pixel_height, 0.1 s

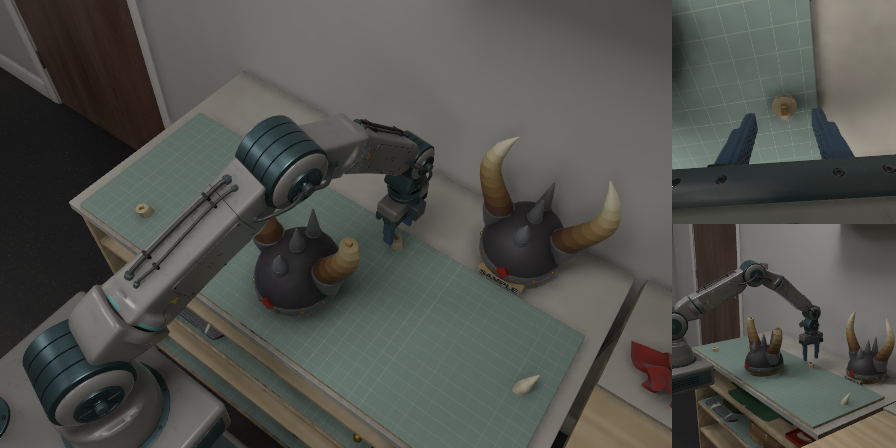R 148 975 718, 1 100 0, 65 0 76, 55. Base. Camera 1042, 1 80 60, 100 -2 0

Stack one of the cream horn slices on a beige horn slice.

R397229064 B500500500
